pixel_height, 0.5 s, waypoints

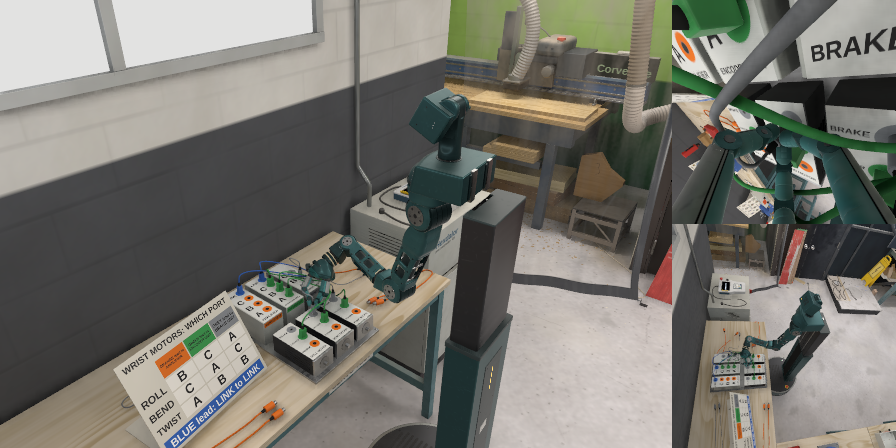R -103 1134 1481, -26 80 -54, 95 33 2, 5, tips 0 -15 153, 3 2 148, -13 8 153. Base. Camera 1252, -1 48 88, 100 2 0

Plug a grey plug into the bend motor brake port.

R314303116499500500495t500510495i498499499m513493493 B500500500
